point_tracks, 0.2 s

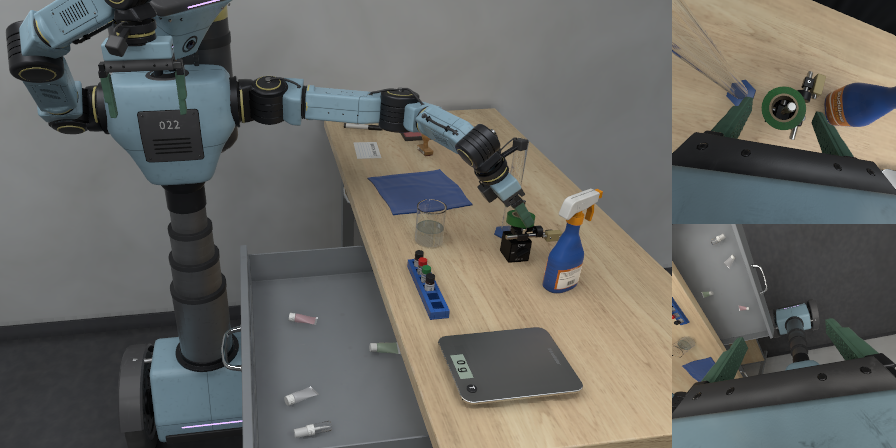R -335 -207 1091, 0 86 51, -99 7 -12, 110. L 409 -30 1376, 56 63 54, 24 50 -83, 84. Camera 951, 0 -86 -51
0: (136.2, 39.2, 1.030)
1: (184.5, 105.6, 1.099)
2: (109.7, 109.1, 1.083)
10: (494.3, 173.9, 1.311)
11: (528.1, 221.3, 1.333)
12: (505.7, 199.1, 1.419)

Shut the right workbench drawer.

0: (135.8, 39.1, 1.030)
1: (184.2, 105.4, 1.099)
2: (109.4, 109.0, 1.083)
10: (479.4, 169.8, 1.294)
11: (513.7, 218.1, 1.315)
12: (493.0, 195.1, 1.401)
